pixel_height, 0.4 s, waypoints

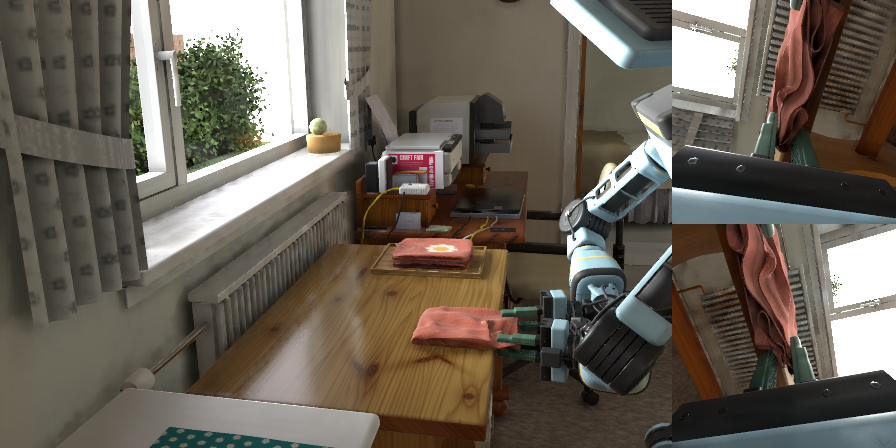R 342 577 1357, -99 4 12, -4 -100 2, 18. L 305 578 1234, -91 4 41, 3 100 -1, 17. Base. Camera 586, -1 25 97, 100 5 0

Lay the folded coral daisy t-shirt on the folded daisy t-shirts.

R506319009500500500492 L503344007499500500493 B500500500
